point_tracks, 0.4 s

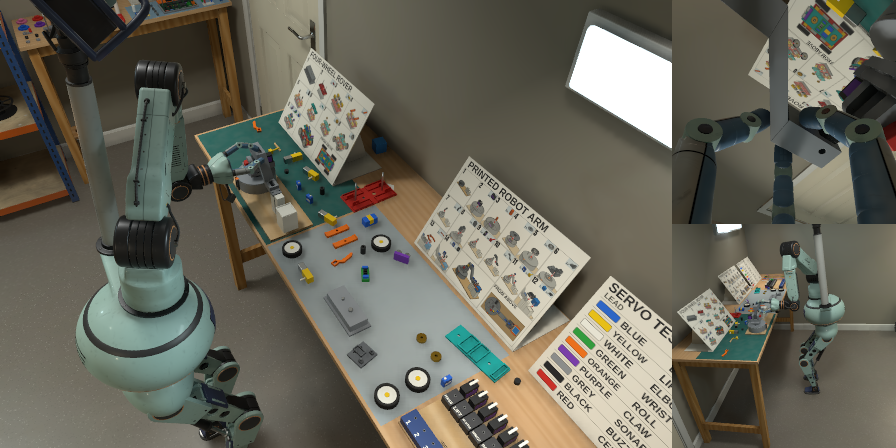R -238 -200 1635, 87 -35 34, -49 -53 69, 30, tips 0 -21 146, 20 12 147, -21 11 147. Base. Camera 2008, -1 -71 -70
0: (218.4, 169.3, 1.594)
1: (259.3, 160.4, 1.618)
2: (252.9, 153.0, 1.652)
3: (0.000, -0.021, 0.146)
4: (0.020, 0.012, 0.147)
5: (-0.021, 0.011, 0.147)
base: (0.000, 0.000, 0.000)

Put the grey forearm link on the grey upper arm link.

0: (218.0, 169.5, 1.592)
1: (260.1, 161.9, 1.610)
2: (251.5, 152.0, 1.656)
3: (0.000, -0.031, 0.146)
4: (0.027, 0.016, 0.146)
5: (-0.027, 0.016, 0.147)
